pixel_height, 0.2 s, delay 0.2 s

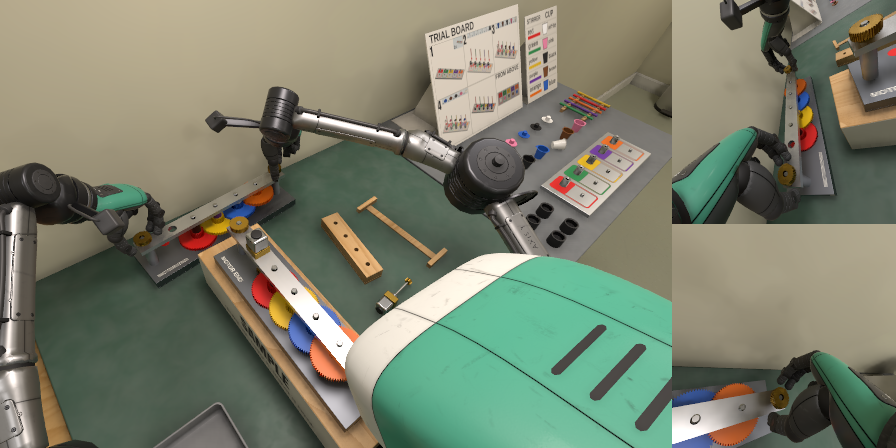R -87 526 613, 1 100 0, -12 0 99, 39, tips 15 20 125, 24 74 125, 7 74 126, -10 40 65, -21 38 58. L -293 528 408, 0 100 -1, -37 -1 -93, 39, tips 15 -20 124, 24 -73 125, 6 -74 126, -10 -40 65, -21 -39 59. Base. Camera 621, 6 75 66, 100 -8 0

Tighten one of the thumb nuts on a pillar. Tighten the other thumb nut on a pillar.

R274165096500423501500t500500500i500500500m500500500r500500502l500501501 L141236095501414500499t500501500m500500500r500499501l500501499 B500500500
